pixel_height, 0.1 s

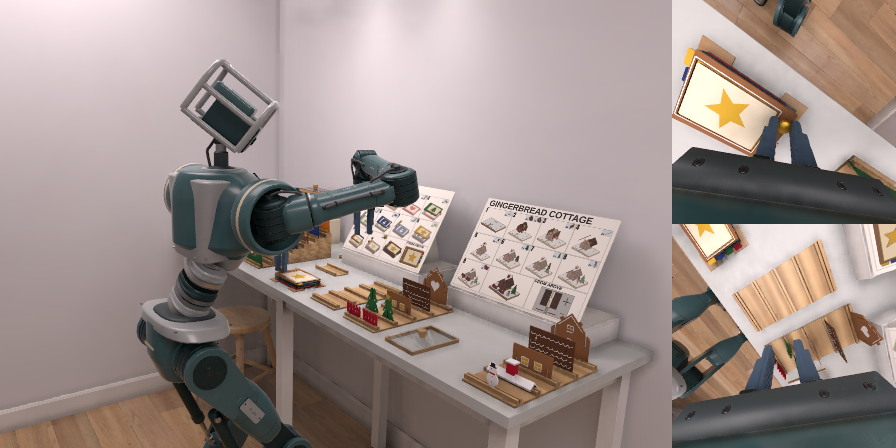R 91 343 1611, 0 100 0, 94 0 34, 28. L -176 531 1840, -1 100 0, -84 -1 54, 18. Base. Camera 574, 1 20 98, 100 -3 0

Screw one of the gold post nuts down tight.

L280267043500540500497 B500500500
